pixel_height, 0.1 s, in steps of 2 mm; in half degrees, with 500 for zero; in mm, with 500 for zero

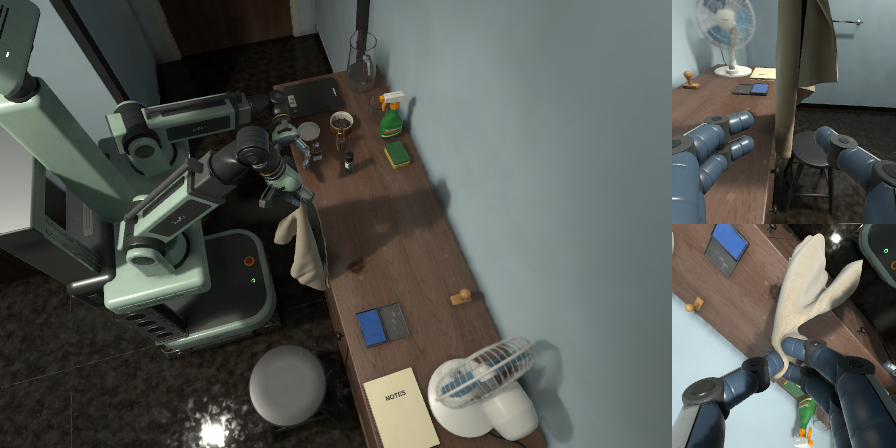R -88 930 533, 33 94 4, -85 28 45, 0, tips 0 -8 143, 12 6 146, -12 3 146. L -137 1153 782, 27 18 -95, -96 0 -28, 51, tips 0 35 145, 12 -33 146, -12 -34 146. Camera 2134, 0 89 45, 100 0 0

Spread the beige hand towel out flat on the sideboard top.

R300198602493480499500t500533476i500471483m500471481 L293166491500500500501t500500500i500500500m500500500
